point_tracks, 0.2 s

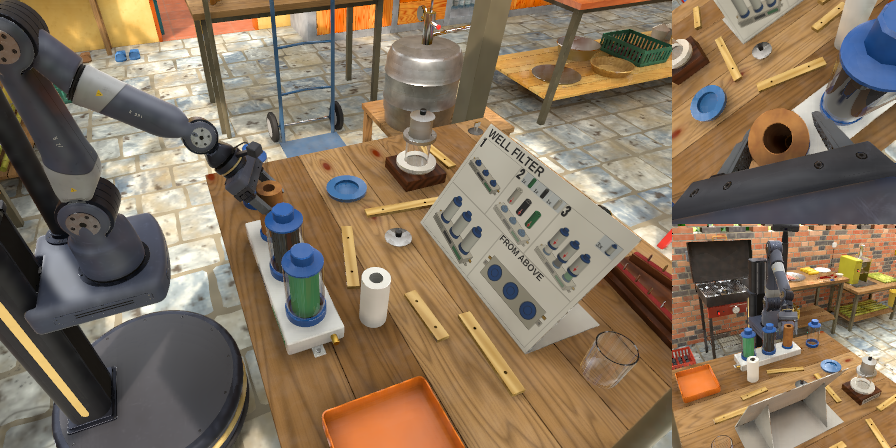R -139 -50 1023, 63 59 50, -3 67 -75, 79. Camera 782, 0 -75 -67
0: (235.4, 167.2, 0.963)
1: (277.1, 188.2, 1.060)
2: (271.3, 215.3, 0.986)

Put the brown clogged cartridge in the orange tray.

0: (236.1, 167.9, 0.965)
1: (276.6, 194.0, 1.047)
2: (273.2, 210.2, 1.002)
